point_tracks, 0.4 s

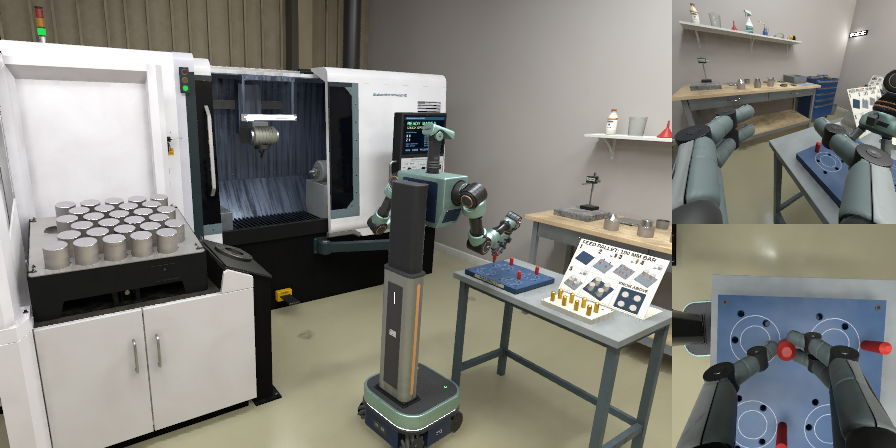R 916 165 2589, -23 82 52, 81 -14 58, 11, tips 0 -14 145, 12 11 146, -12 16 146. L 759 -84 2773, 100 1 1, 1 26 -97, 66, tips 0 42 145, 12 -41 147, -12 -41 147. Base. Camera 926, 2 -97 -25
0: (503.1, 234.9, 2.526)
1: (492.6, 252.2, 2.580)
2: (495.8, 251.3, 2.597)
3: (0.000, -0.014, 0.145)
4: (0.012, 0.011, 0.146)
5: (-0.012, 0.016, 0.146)
10: (438.7, 209.1, 2.772)
11: (460.1, 210.9, 2.732)
12: (456.3, 207.7, 2.815)
13: (0.000, 0.042, 0.145)
14: (0.012, -0.041, 0.147)
15: (-0.012, -0.041, 0.147)
base: (0.000, 0.000, 0.000)

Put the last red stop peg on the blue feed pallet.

0: (502.6, 240.5, 2.533)
1: (492.6, 257.4, 2.590)
2: (494.7, 256.8, 2.602)
3: (0.000, -0.008, 0.142)
4: (0.012, 0.006, 0.144)
5: (-0.012, 0.010, 0.144)
10: (438.9, 209.1, 2.770)
11: (460.3, 210.9, 2.730)
12: (456.5, 207.7, 2.813)
13: (0.000, 0.043, 0.145)
14: (0.012, -0.041, 0.146)
15: (-0.012, -0.041, 0.146)
